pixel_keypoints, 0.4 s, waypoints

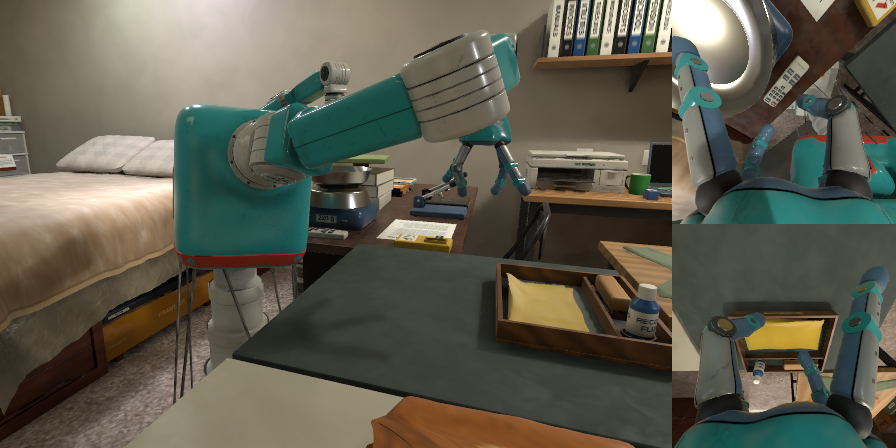R 248 -61 719, -1 97 24, 91 -9 40, 56, tips 0 -35 123, 90 0 114, 0 34 123, -95 0 110. L -4 -225 1253, 0 97 23, 92 9 -39, 40, tips 0 27 123, 94 0 110, 0 -26 123, -93 0 111. Base. Camera 1095, 0 -97 -23

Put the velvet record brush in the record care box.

R648339500608450480673442519t500463499i504500496m500539499r498500498 L498326500520389487477387512t500541500i503500498m500456500r497500497 B500500500
